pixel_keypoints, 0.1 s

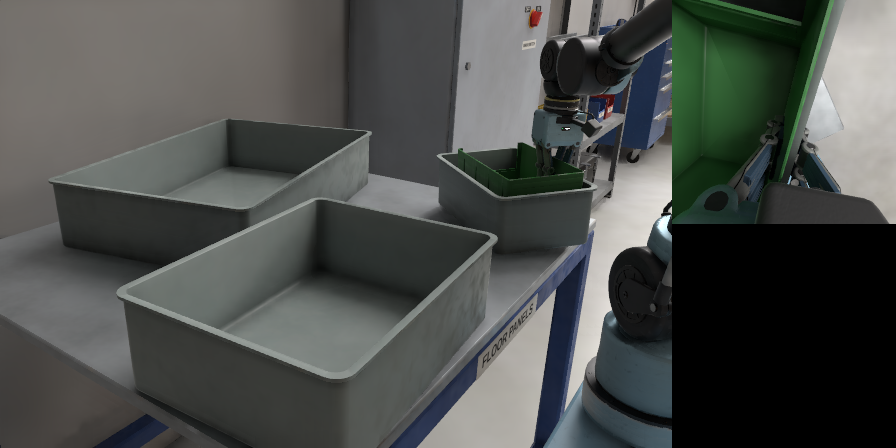R 430 -69 1229, 0 93 36, 98 -7 19, 8. Camera 448, 0 -93 -36

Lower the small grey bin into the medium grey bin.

R722323479708415479716415478
